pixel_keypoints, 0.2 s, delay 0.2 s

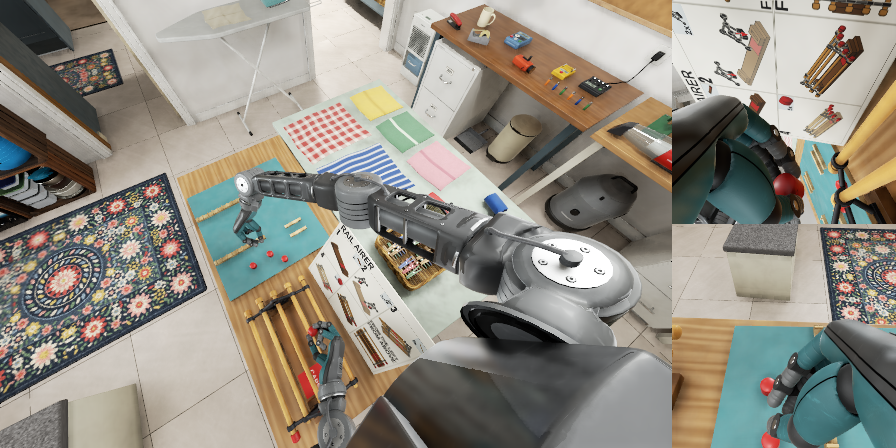R -272 59 780, 35 70 62, -92 36 12, 5, tips 15 37 124, 23 57 125, 6 57 125, -10 40 66. L -63 310 634, -71 -31 64, -63 68 -37, 14, tips 16 -33 124, 25 -60 125, 7 -63 125, -10 -42 56. Base. Camera 1732, 0 -42 -91

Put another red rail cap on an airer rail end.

R398506490425539490415545492t500500500m500500499r500500500 L529792461493729438499720435t502474490i497513495m499513494r500501500 B500500500
